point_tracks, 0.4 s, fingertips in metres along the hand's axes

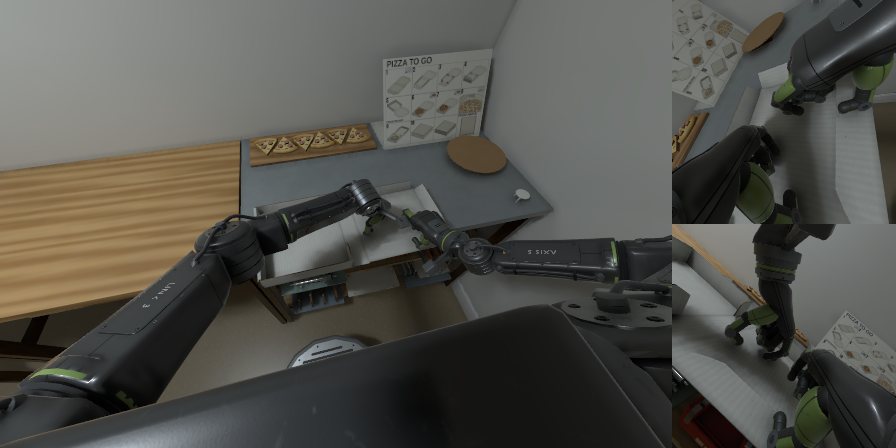R 220 22 703, -18 20 96, -41 -90 12, 28, tips 16 18 106, 16 78 108, 6 44 74, -10 40 66, -22 39 60. L 123 8 728, -7 63 78, -61 59 -53, 32, tips 16 -16 107, 15 -81 108, 6 -44 74, -10 -40 66, -21 -39 60. Base. Head -13 56. Camera 1433, 0 -56 -83
0: (430.1, 222.1, 0.588)
1: (411.1, 237.5, 0.701)
2: (404.0, 223.2, 0.706)
3 thumb: (0.016, 0.018, 0.106)
4 index: (0.016, 0.078, 0.108)
5 middle: (0.006, 0.044, 0.074)
6 ring: (-0.010, 0.040, 0.066)
7 little: (-0.022, 0.039, 0.060)
10: (383.1, 198.3, 0.635)
11: (369.9, 230.4, 0.714)
12: (378.5, 220.7, 0.742)
13 thumb: (0.016, -0.016, 0.107)
14 index: (0.015, -0.081, 0.108)
15 middle: (0.006, -0.044, 0.074)
16 ring: (-0.010, -0.040, 0.066)
17 little: (-0.021, -0.039, 0.060)
base: (0.000, 0.000, 0.000)
head: (-0.226, 0.984)

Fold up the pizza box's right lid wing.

0: (439.3, 222.8, 0.553)
1: (418.0, 239.5, 0.666)
2: (409.9, 223.2, 0.672)
3 thumb: (0.015, 0.012, 0.106)
5 middle: (0.006, 0.043, 0.074)
7 little: (-0.021, 0.039, 0.059)
10: (381.8, 202.4, 0.649)
11: (367.9, 234.3, 0.724)
12: (376.6, 224.7, 0.754)
13 thumb: (0.016, -0.015, 0.107)
14 index: (0.016, -0.083, 0.113)
16 ring: (-0.010, -0.041, 0.066)
